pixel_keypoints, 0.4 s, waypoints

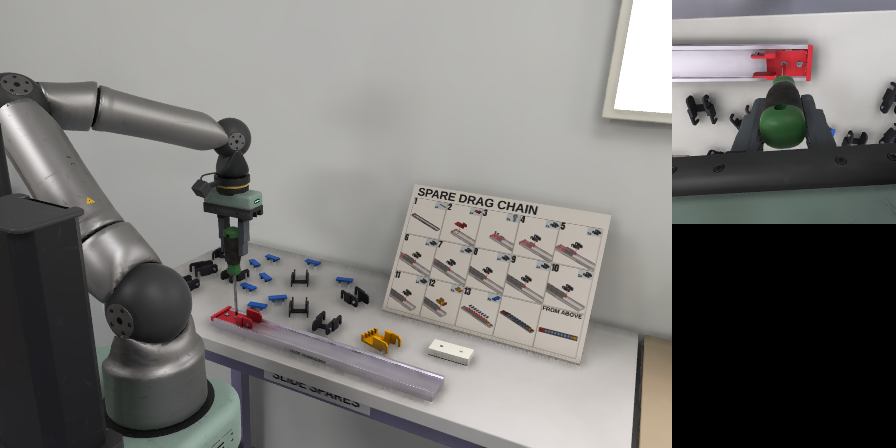R -206 47 1151, -3 94 33, -90 -16 40, 32. Base. Camera 603, 2 -95 -32

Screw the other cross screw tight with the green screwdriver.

R396451501403540496393531506 B500500500
